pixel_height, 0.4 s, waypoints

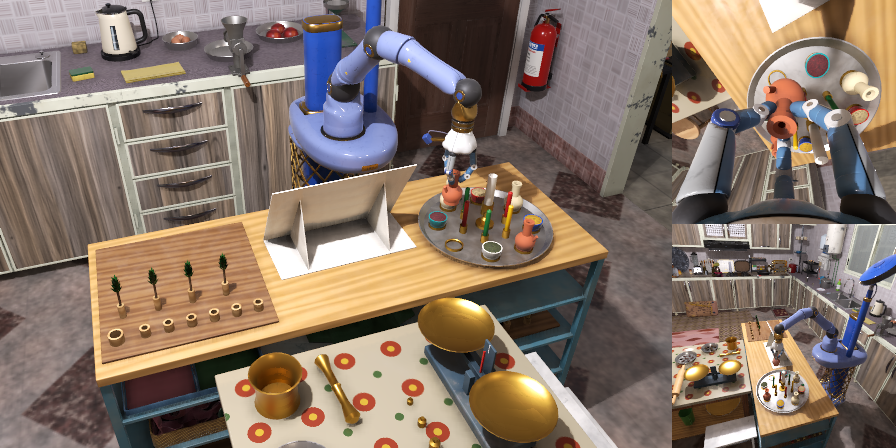R 336 951 1520, -3 100 -6, 56 6 83, 18, tips 0 -18 146, 15 8 146, -14 8 146. Base. Camera 1176, 0 59 81, 100 0 0

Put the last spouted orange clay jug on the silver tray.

R458208140498485500485t500514493i486489491m513489492 B500500500
